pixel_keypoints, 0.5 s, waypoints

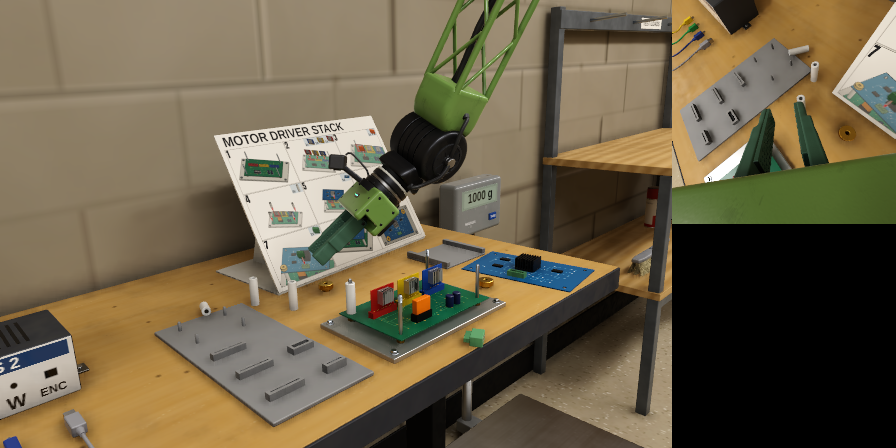R -33 52 841, -72 70 2, -21 -24 95, 26. Base. Camera 1157, -5 -96 -26

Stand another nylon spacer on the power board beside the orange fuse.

R515492517460576530460561530 B500500500
